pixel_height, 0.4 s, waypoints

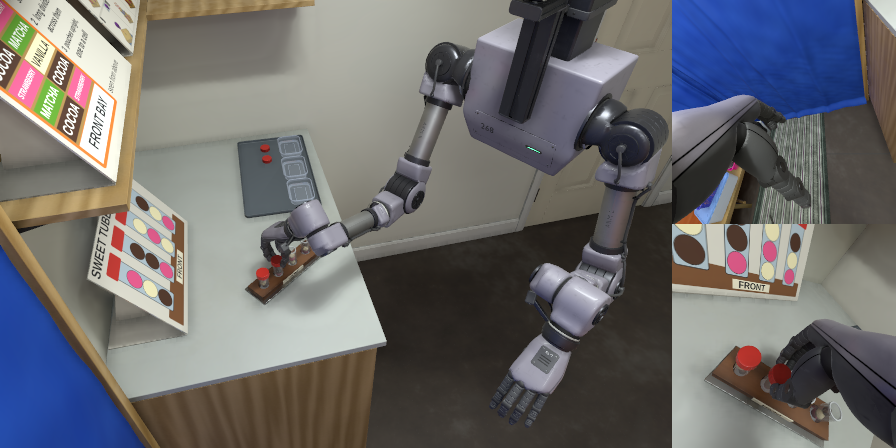R -161 960 855, -4 100 -6, -78 1 63, 27, tips 15 25 124, 22 66 126, 5 67 125, -12 43 56, -28 40 51. L 354 886 449, 0 100 0, 72 0 69, 96, tips 15 12 123, 26 -105 124, 5 -106 125, -16 -106 122, -40 -102 103. Base. Camera 1040, 0 70 72, 100 0 0

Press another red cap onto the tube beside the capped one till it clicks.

R276261070500500500485t502519495i499487497m500493498r500500500l500499501 L514387154 B500500500
